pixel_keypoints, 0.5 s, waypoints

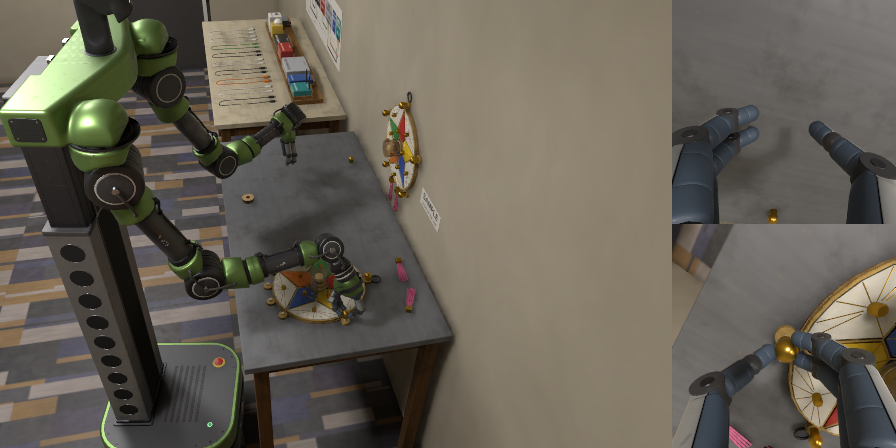R 31 262 1651, -4 76 64, -84 -38 40, 14, tips 0 -16 144, 12 15 146, -12 16 146. L -193 -265 2211, -5 76 64, -38 -61 70, 49, tips 0 33 145, 12 -33 147, -12 -32 146. Base. Camera 2110, 4 -77 -64

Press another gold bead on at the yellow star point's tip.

R512589501512633503507628500t500512495i500490496m500490496 L451360500448391502455407498t500500500i500499500m500500500 B500500500
